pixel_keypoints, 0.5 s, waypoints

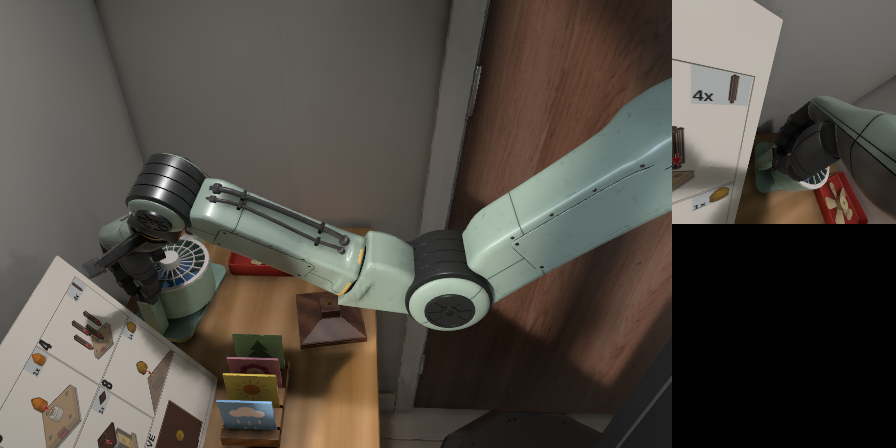R -291 97 750, -1 77 64, -72 -44 53, 15, tips 19 38 148, 31 73 150, 8 72 150, -13 50 71. Base. Camera 1426, 0 -76 -65

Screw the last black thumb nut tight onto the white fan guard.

R287504499315605498302584502t500500500i500503501m500502501r500499502 B500500500
